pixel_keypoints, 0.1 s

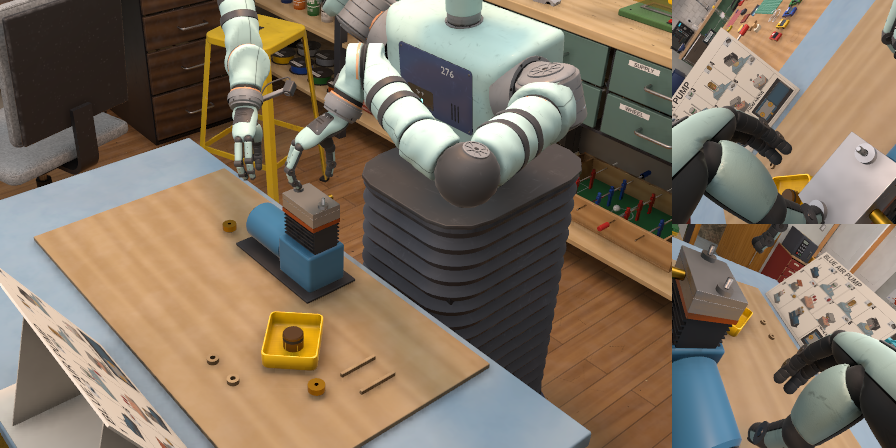R -151 -101 1586, 14 92 36, -23 38 -90, 39, tips 13 13 105, 17 64 105, 3 64 105. L -40 -80 1439, 1 84 55, 85 -29 43, 51, tips 12 -8 105, 18 -71 105, 3 -71 105. Base. Camera 1767, 1 -83 -55

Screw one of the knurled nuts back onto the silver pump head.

R396344514411426517397442525t500502500i500499500m500500500 L474354477493444478458459479t500491499i500504499m500503500 B500500500
